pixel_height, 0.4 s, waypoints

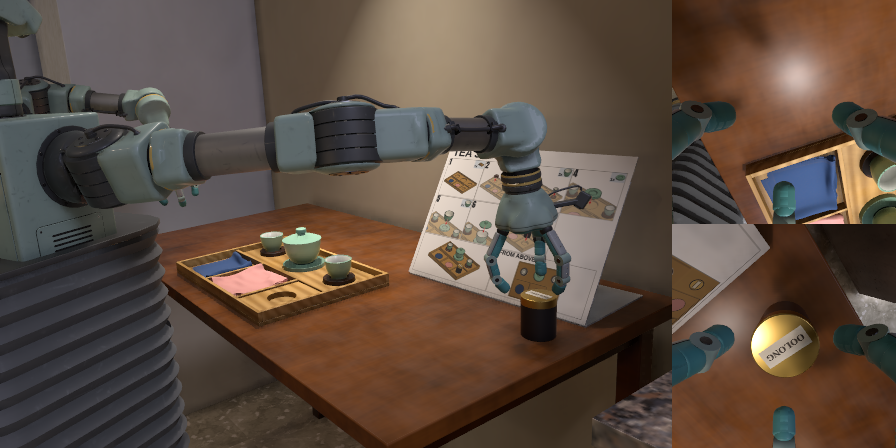R 293 344 922, 12 99 1, -51 7 -86, 77, tips 0 -47 147, 40 23 147, -41 23 147. L -423 284 1532, 14 98 10, 64 -17 75, 75, tips 0 45 146, 39 -23 146, -39 -23 146. Base. Camera 442, -2 24 97, 100 7 0

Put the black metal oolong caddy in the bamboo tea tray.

R536301058500500500501t500500500i501500500m500500500 L179197158499501500501t500500500i500500500m499500500 B500500500
